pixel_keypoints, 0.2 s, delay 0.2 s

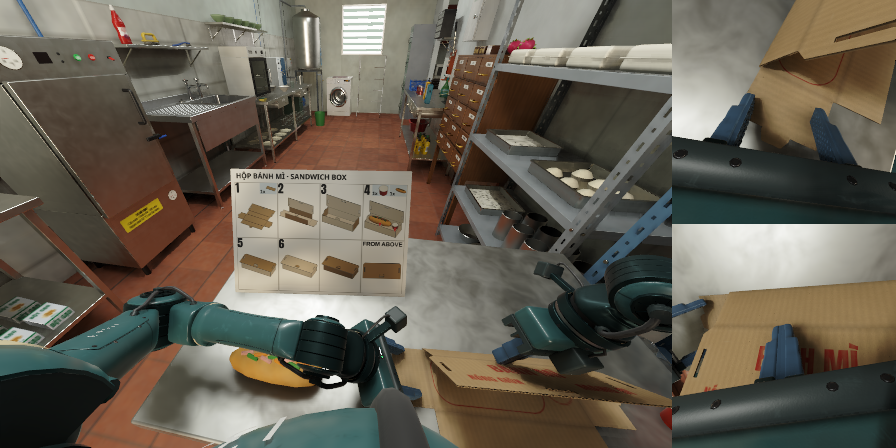R 278 218 371, -25 71 66, 97 17 18, 0. L 126 268 410, 69 50 52, 16 60 -79, 62. Base. Camera 1297, 0 -80 -60

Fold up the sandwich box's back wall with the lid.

R730685550656710557664709559 L527704530575764527556687533
